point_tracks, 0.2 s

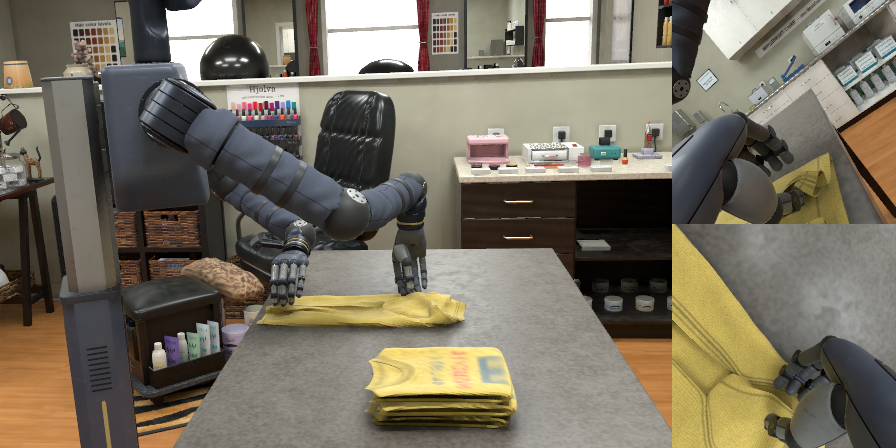R 158 143 1577, 12 93 -35, -9 36 93, 27, tips 15 25 124, 21 67 125, 4 68 125, -13 65 122, -29 68 110. L -119 168 1538, -4 92 -38, 12 38 92, 29, tips 15 -25 125, 21 -69 126, 4 -69 126, -12 -65 122, -28 -71 109. Base. Camera 543, -4 -97 -23
0: (398.9, 236.7, 1.619)
1: (408.9, 285.0, 1.555)
2: (404.9, 290.9, 1.599)
3: (0.015, 0.025, 0.124)
4: (0.021, 0.067, 0.125)
5: (0.004, 0.068, 0.125)
6: (-0.013, 0.065, 0.122)
7: (-0.029, 0.068, 0.110)
10: (283.1, 248.9, 1.583)
11: (281.7, 304.7, 1.560)
12: (277.3, 298.3, 1.515)
13: (0.015, -0.025, 0.125)
14: (0.021, -0.069, 0.126)
15: (0.004, -0.069, 0.126)
16: (-0.012, -0.065, 0.122)
17: (-0.028, -0.071, 0.109)
base: (0.000, 0.000, 0.000)

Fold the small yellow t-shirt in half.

0: (398.7, 236.1, 1.620)
1: (408.9, 284.1, 1.555)
2: (404.6, 290.4, 1.602)
3: (0.015, 0.024, 0.124)
4: (0.021, 0.069, 0.125)
5: (0.005, 0.070, 0.125)
6: (-0.013, 0.070, 0.121)
7: (-0.028, 0.072, 0.109)
10: (282.9, 248.3, 1.583)
11: (281.6, 304.2, 1.561)
12: (277.0, 297.5, 1.514)
13: (0.015, -0.024, 0.125)
14: (0.021, -0.070, 0.126)
15: (0.004, -0.070, 0.126)
16: (-0.013, -0.070, 0.122)
17: (-0.028, -0.072, 0.110)
